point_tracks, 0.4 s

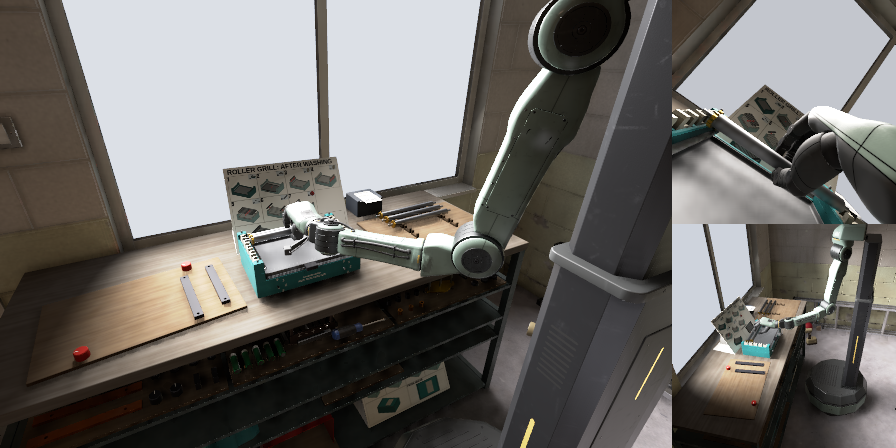R -137 18 1111, -28 39 88, -32 -90 29, 16, tips 19 37 148, 30 72 150, 8 73 149, -14 52 68. Base. Camera 633, -1 -90 -44
0: (298.5, 212.9, 1.005)
1: (293.0, 233.8, 1.105)
2: (289.7, 223.4, 1.116)
3: (0.019, 0.037, 0.148)
4: (0.030, 0.072, 0.150)
5: (0.008, 0.073, 0.149)
6: (-0.014, 0.052, 0.068)
base: (0.000, 0.000, 0.000)

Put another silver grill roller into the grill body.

0: (298.6, 215.7, 1.009)
1: (292.4, 234.2, 1.112)
2: (290.5, 228.1, 1.118)
3: (0.021, 0.054, 0.143)
4: (0.030, 0.064, 0.147)
5: (0.007, 0.065, 0.146)
